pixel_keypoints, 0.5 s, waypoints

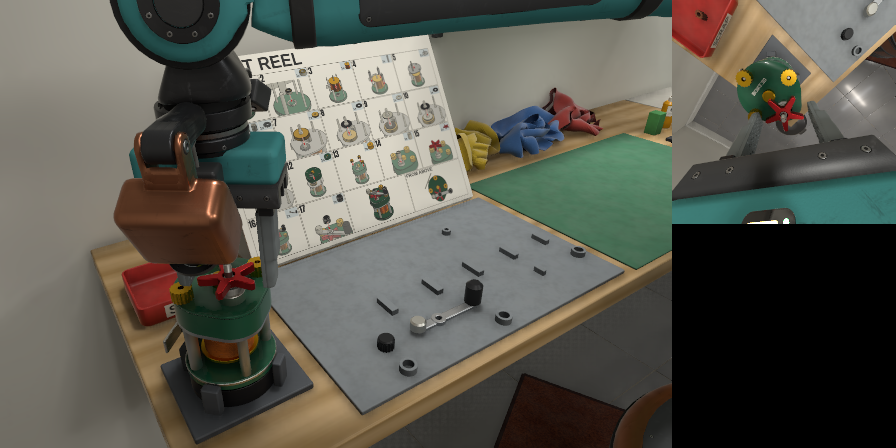R -95 40 454, 2 87 49, 100 1 -6, 64. Camera 409, -2 -87 -49

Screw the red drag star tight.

R378373505357593443429538562
